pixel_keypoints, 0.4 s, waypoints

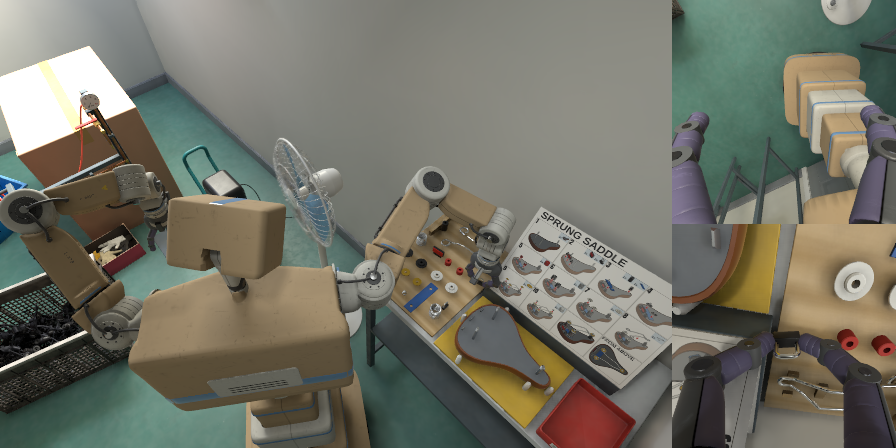R 454 181 1261, 15 57 80, -74 -48 48, 18, tips 0 -15 145, 0 19 146. L -463 58 1177, 6 63 77, 99 -14 3, 126, tips 0 75 146, 0 -74 147. Base. Camera 1203, -7 -63 -77

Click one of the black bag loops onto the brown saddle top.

R657575452650601466642602451t500520491i500468484 L326489500367523500317533500 B500500500
